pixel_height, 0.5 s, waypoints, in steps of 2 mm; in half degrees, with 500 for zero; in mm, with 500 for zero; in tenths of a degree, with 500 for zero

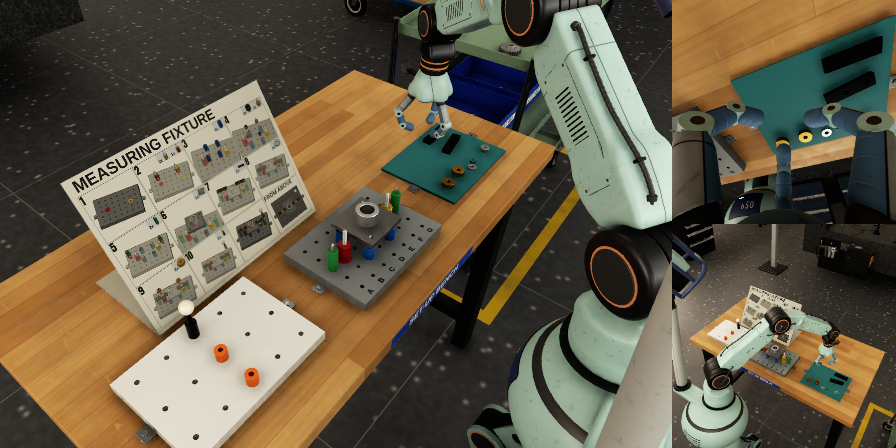R 213 679 1043, 0 100 0, 100 0 2, 47, tips 0 -32 133, 27 16 132, -27 15 133. Base. Camera 1619, 1 69 73, 100 -1 0

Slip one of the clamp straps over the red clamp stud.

R435122451500576500501t500500500i501500500m499500500 B500500500
